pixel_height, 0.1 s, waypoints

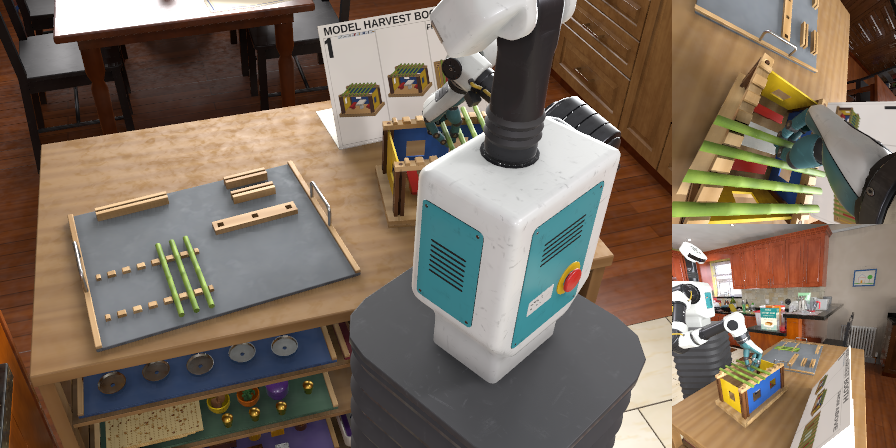R 229 922 1394, 32 94 13, -94 30 15, 0, tips 15 42 124, 23 51 125, 6 51 125, -10 43 56, -22 42 51. Base. Camera 1076, -1 64 77, 100 2 0

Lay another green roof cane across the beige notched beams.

R448139150500499499500t501507498i499497499m500498499r500498501l500500500
